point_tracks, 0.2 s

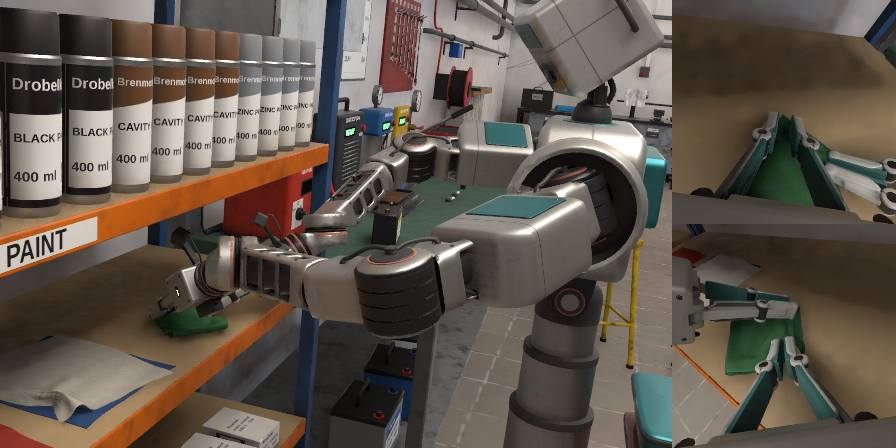R -233 153 1372, -81 54 -22, -40 -24 88, 4. L -312 152 1343, -61 35 72, 70 -20 69, 17. Camera 1424, 9 -97 -23
0: (262.8, 269.8, 1.398)
1: (210.1, 307.9, 1.361)
2: (206.9, 303.5, 1.382)
10: (193.6, 288.2, 1.257)
11: (171.1, 304.4, 1.355)
12: (153.5, 310.1, 1.330)

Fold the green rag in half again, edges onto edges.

0: (262.6, 270.1, 1.398)
1: (210.2, 308.5, 1.360)
2: (206.6, 303.7, 1.383)
10: (193.4, 289.8, 1.258)
11: (170.9, 306.0, 1.356)
12: (153.3, 311.6, 1.330)
